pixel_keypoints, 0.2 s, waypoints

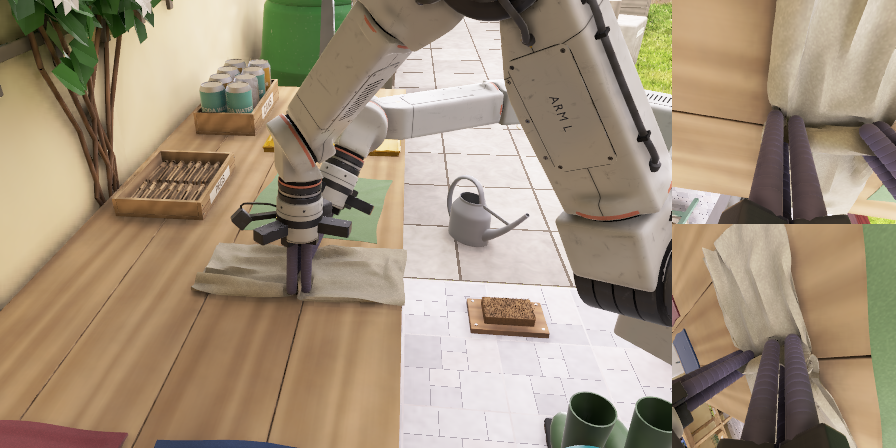R -58 47 972, -42 90 3, -34 -19 92, 9. L -61 97 896, -5 88 46, -26 -46 85, 9. Camera 1417, -1 -86 -51

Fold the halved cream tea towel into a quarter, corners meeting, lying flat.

R494446501467542503464537498 L463492502459585499462598503
